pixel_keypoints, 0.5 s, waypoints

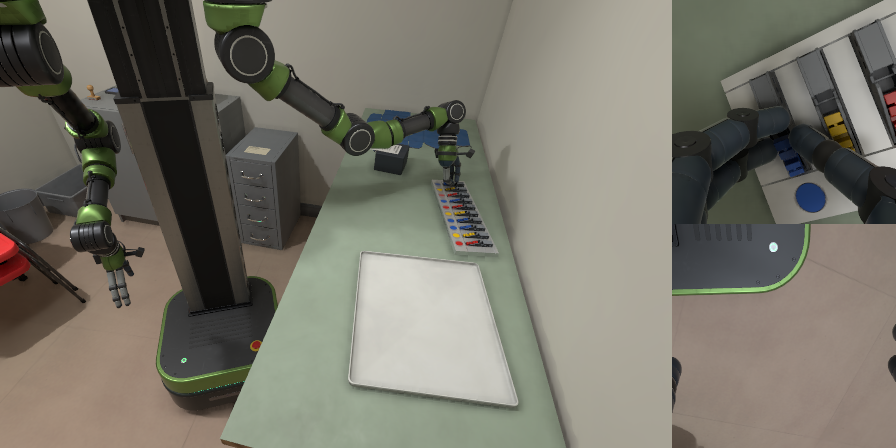R -645 192 1055, 3 86 50, 34 46 -82, 126, tips 0 -75 146, 12 74 147, -12 74 147. L 416 -157 1220, 36 68 64, -49 72 -49, 3, tips 0 12 145, 12 -5 145, -12 -11 146. Base. Camera 1476, 3 -79 -62

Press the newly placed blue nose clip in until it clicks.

R277544500295571500287614500t500500500i500500500m500500500 L610392501613438498616429503t500504500i500491501m500495500 B501500500
